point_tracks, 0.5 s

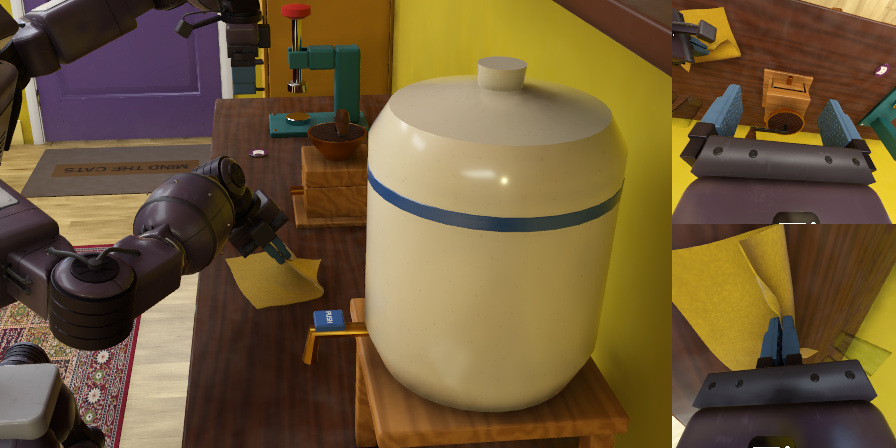R -96 46 1414, 51 63 58, 75 -66 6, 3. L -162 -258 1499, 0 90 44, -10 -44 89, 94. Camera 1617, 0 -90 -45
0: (236.2, 204.3, 1.344)
1: (272.6, 255.1, 1.413)
2: (282.8, 246.1, 1.414)
10: (240.4, 9.2, 1.446)
11: (243.5, 68.4, 1.550)
12: (243.4, 87.1, 1.449)

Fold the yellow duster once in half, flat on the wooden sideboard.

0: (207.2, 220.9, 1.333)
1: (244.7, 271.8, 1.402)
2: (255.6, 262.3, 1.403)
10: (240.3, 9.3, 1.446)
11: (243.4, 68.5, 1.550)
12: (243.4, 87.3, 1.449)
